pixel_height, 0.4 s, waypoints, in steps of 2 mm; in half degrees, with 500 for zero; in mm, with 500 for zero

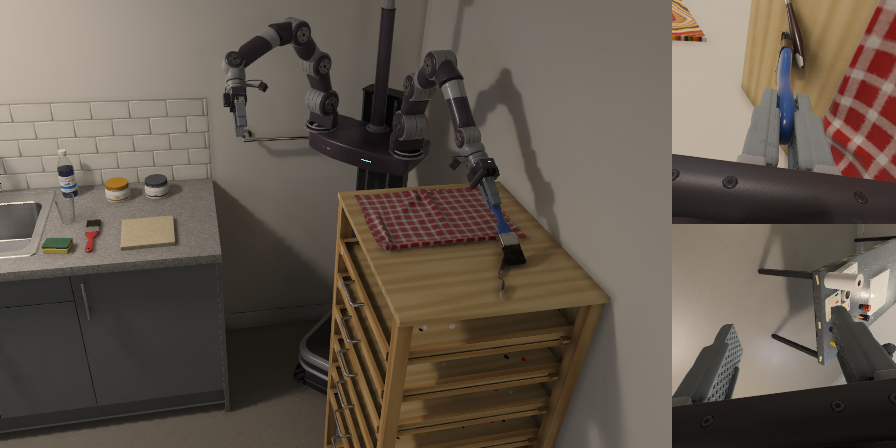R -264 783 1837, 18 72 -67, 20 -70 -69, 75. L 494 845 1530, 27 53 -80, -17 85 50, 14. Camera 1334, 3 52 85, 100 -5 0

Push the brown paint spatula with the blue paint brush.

R240127275500500500500 L492201245500500500487
